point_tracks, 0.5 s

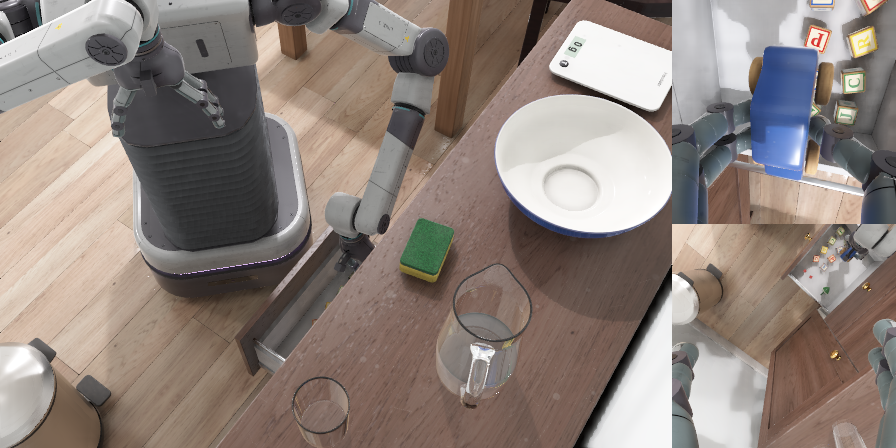R -249 -152 1054, 4 54 84, 99 -15 6, 126, tips 0 -75 146, 12 74 147, -12 74 147. L 73 123 1736, 22 64 74, -78 -34 53, 33, tips 0 25 145, 12 -25 146, -12 -25 147. Camera 1734, -4 -54 -84
0: (146.2, 61.1, 0.953)
1: (117.7, 127.4, 1.050)
2: (216.3, 113.1, 1.058)
3: (0.000, -0.075, 0.146)
4: (0.012, 0.074, 0.147)
5: (-0.012, 0.074, 0.147)
10: (355.1, 243.0, 1.648)
11: (356.4, 269.3, 1.750)
12: (373.9, 277.3, 1.723)
13: (0.000, 0.025, 0.145)
14: (0.012, -0.025, 0.146)
15: (-0.012, -0.025, 0.147)

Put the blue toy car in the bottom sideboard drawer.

0: (145.9, 60.9, 0.953)
1: (117.5, 127.3, 1.050)
2: (216.0, 113.0, 1.058)
10: (370.5, 262.8, 1.679)
11: (374.1, 288.9, 1.777)
12: (386.7, 294.7, 1.756)
13: (0.000, 0.010, 0.140)
14: (0.012, -0.013, 0.142)
15: (-0.012, -0.012, 0.143)
